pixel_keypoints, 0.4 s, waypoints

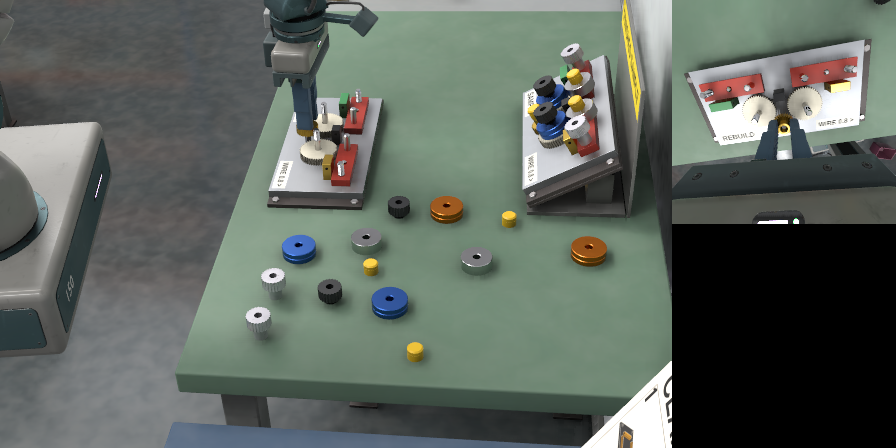R -38 -143 1418, 6 80 60, -22 60 -77, 15. Base. Camera 790, -7 -80 -60

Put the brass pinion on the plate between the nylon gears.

R464225505474339503469355507 B500500500
